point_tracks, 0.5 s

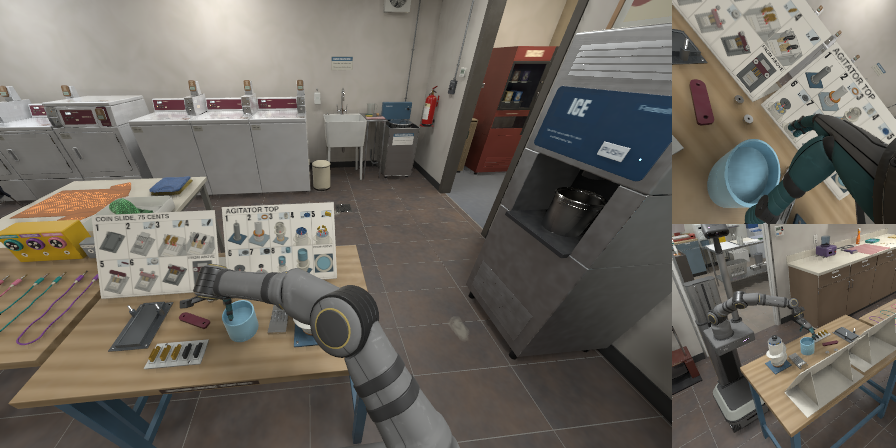R -298 225 704, 0 83 55, -21 -54 81, 81, tips 12 -20 98, 18 99 99, 3 99 100. Base. Camera 717, 0 -83 -56
0: (222.7, 270.1, 0.638)
1: (230.6, 314.4, 0.663)
2: (235.4, 286.7, 0.745)
3: (0.012, -0.020, 0.098)
4: (0.018, 0.099, 0.099)
5: (0.003, 0.099, 0.100)
base: (0.000, 0.000, 0.000)

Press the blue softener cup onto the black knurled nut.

0: (224.9, 280.3, 0.658)
1: (232.8, 322.7, 0.685)
2: (236.9, 294.7, 0.766)
4: (0.018, 0.100, 0.098)
